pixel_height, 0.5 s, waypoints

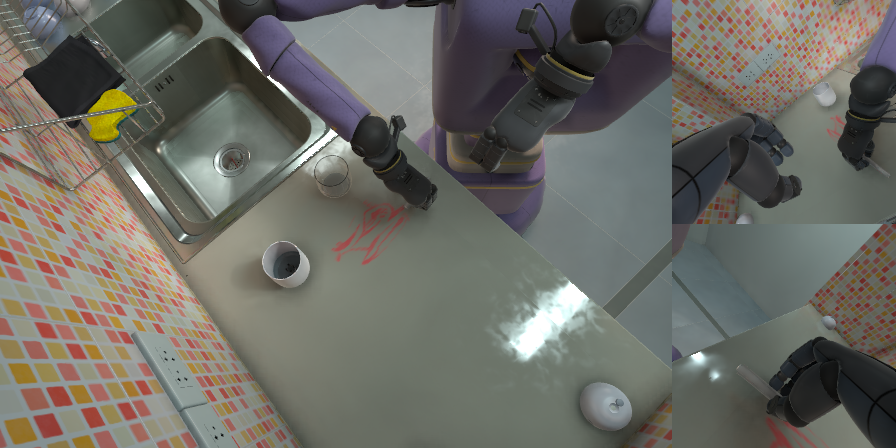R 63 803 325, 0 100 0, 78 -1 -63, 6, tips 16 22 106, 26 44 107, 7 44 107. L 163 545 290, 0 100 -1, 69 0 72, 24, tips 16 -20 105, 26 -60 106, 7 -60 106. Camera 846, -12 94 32, 99 13 0

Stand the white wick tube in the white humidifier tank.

R416193069501504495494t502512497i500494497m500496498 L494149298500503500501t500500500
